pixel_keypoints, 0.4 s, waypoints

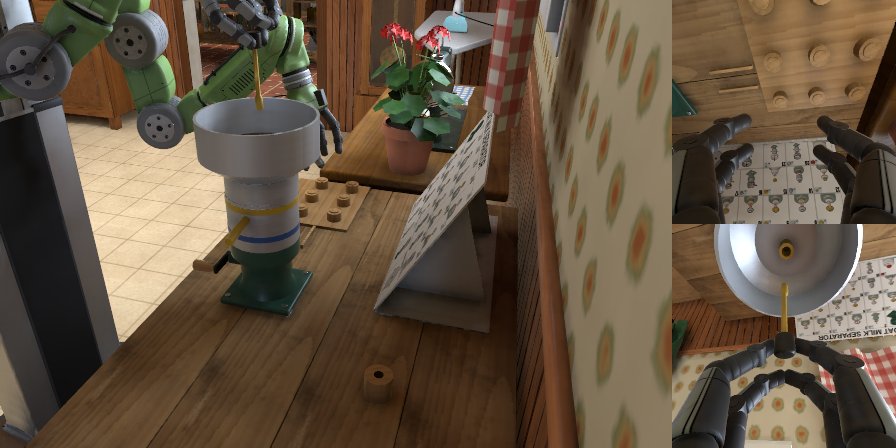R -103 -269 754, 57 81 12, 44 -43 79, 13, tips 18 -14 146, 18 16 146, -18 5 142, -18 -4 142. L -30 -145 1155, 30 90 33, 43 -43 79, 69, tips 19 43 146, 18 -43 146, -18 -43 146, -18 42 146. Base. Camera 574, 1 -88 -48

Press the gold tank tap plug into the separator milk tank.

R376168548421275555428271540t500527486i500462478m500474483r500526483 L467316500495387502475409497t500500500i500499500m500500500r500500500 B500500500
